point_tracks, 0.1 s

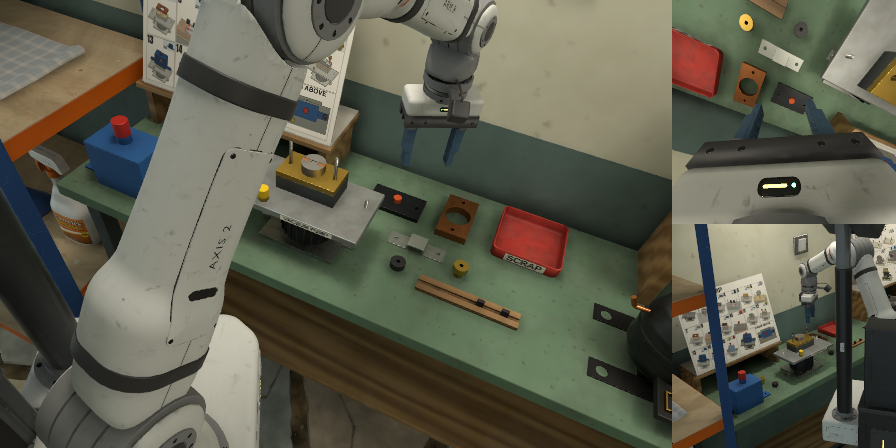R 149 -109 793, -7 68 73, -99 2 -11, 61. Base. Camera 648, 8 -68 -72
0: (443.3, 91.2, 0.706)
1: (450.2, 155.9, 0.797)
2: (402.0, 156.0, 0.788)
base: (0.000, 0.000, 0.000)

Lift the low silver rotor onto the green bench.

0: (410.6, 73.8, 0.678)
1: (421.1, 137.4, 0.780)
2: (370.6, 148.2, 0.751)
